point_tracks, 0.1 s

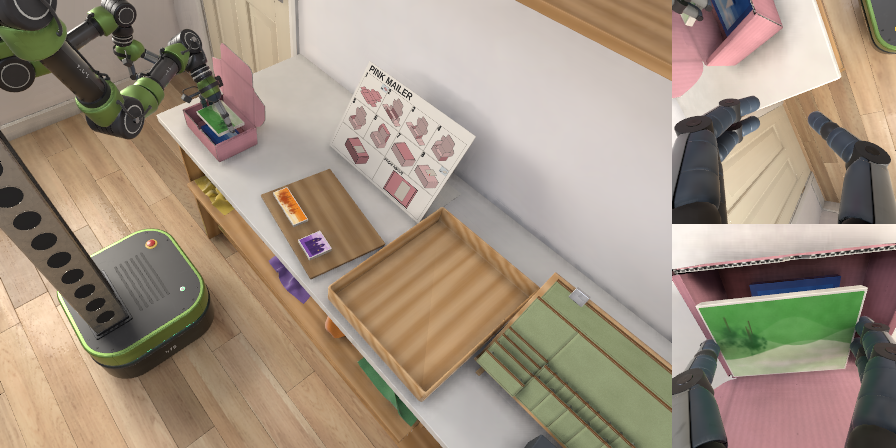R -375 -347 1487, 7 54 84, -62 -64 46, 126, tips 0 -77 144, 12 76 145, -12 76 145. L -599 -486 1545, 46 53 71, -88 36 30, 49, tips 0 34 145, 12 -33 147, -12 -33 147. Base. Camera 1089, 4 -60 -80
0: (206.9, 85.5, 1.386)
1: (229.9, 127.3, 1.453)
2: (206.9, 103.2, 1.520)
3: (0.000, -0.077, 0.144)
4: (0.012, 0.076, 0.145)
5: (-0.012, 0.076, 0.145)
10: (127.4, 48.6, 1.459)
11: (147.5, 82.0, 1.555)
12: (163.4, 72.5, 1.534)
13: (0.000, 0.034, 0.145)
14: (0.012, -0.033, 0.147)
15: (-0.012, -0.033, 0.147)
base: (0.000, 0.000, 0.000)

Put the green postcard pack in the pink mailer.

0: (207.0, 93.4, 1.427)
1: (228.8, 133.2, 1.497)
2: (207.2, 110.1, 1.560)
3: (0.000, -0.064, 0.149)
4: (0.012, 0.066, 0.149)
5: (-0.012, 0.063, 0.149)
13: (0.000, 0.034, 0.146)
